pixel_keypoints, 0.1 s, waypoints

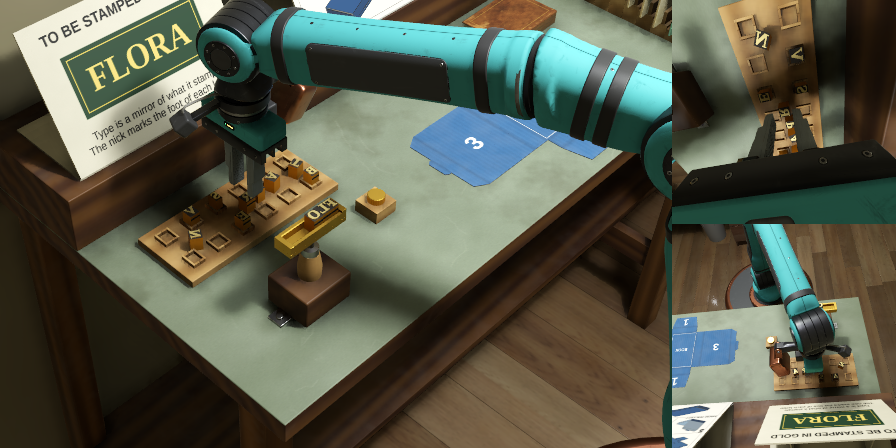R -120 -58 1486, -3 72 69, -73 -49 48, 25. Base. Camera 1059, 3 -72 -69

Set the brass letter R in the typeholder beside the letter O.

R406350511 B500500500
